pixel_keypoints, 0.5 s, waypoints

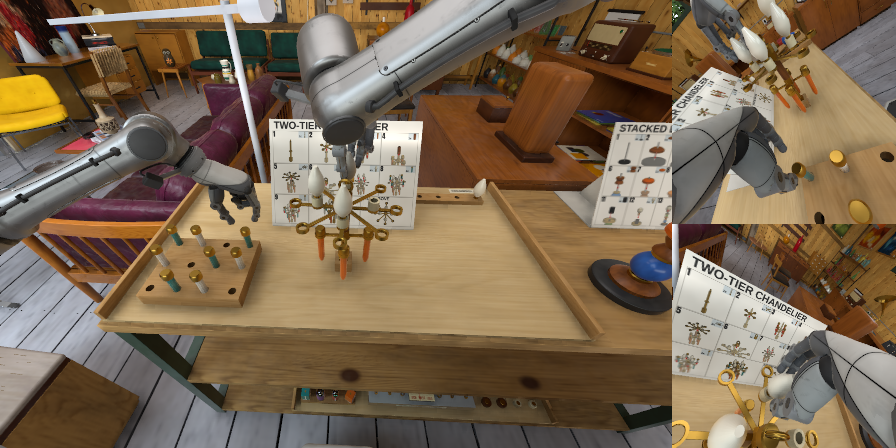R 27 -121 532, 1 74 67, 44 -61 66, 39, tips 14 23 134, 26 78 135, 7 78 136, -11 44 69. L -221 -14 602, 0 74 68, -98 14 -16, 21, tips 14 -25 135, 16 -78 136, 7 -47 80, -11 -44 71. Base. Camera 1335, 0 -74 -67

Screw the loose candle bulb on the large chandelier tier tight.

R514323499521424499503404500t500500500i500500500m500500500r500500502 L392424502397492502415488502t500500500i500500500m500500499r500500500 B500500500
